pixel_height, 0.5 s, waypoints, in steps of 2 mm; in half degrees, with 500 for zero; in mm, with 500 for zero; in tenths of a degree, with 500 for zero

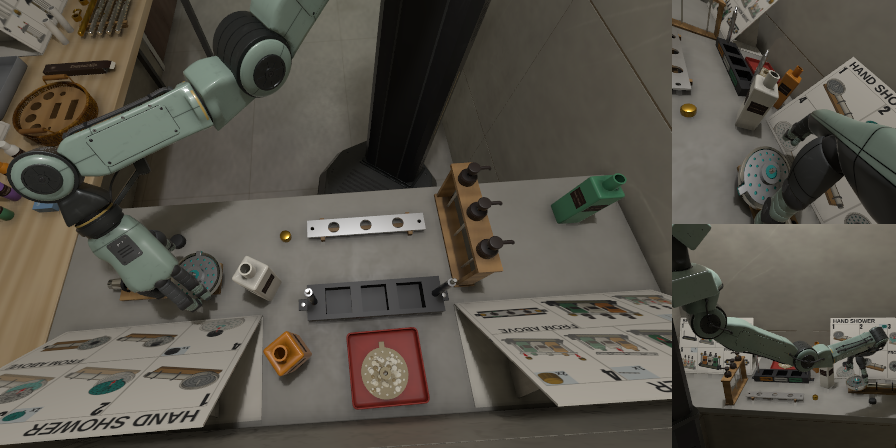R -321 578 145, 0 100 0, 62 0 -78, 115, tips 20 -13 148, 30 122 150, 8 125 150, -13 48 79. Base. Camera 1468, -3 92 39, 100 3 0

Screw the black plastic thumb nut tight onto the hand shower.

R176259445500514500474t499515501i500490499m500482500r500500500
